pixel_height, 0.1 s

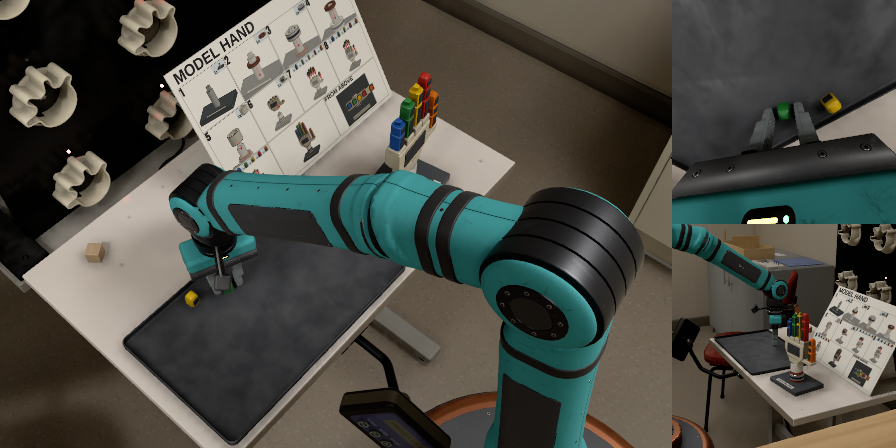R -193 1063 648, 0 100 0, -90 0 -44, 28. Camera 1089, -1 81 58, 100 1 0

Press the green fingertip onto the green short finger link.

R226283020
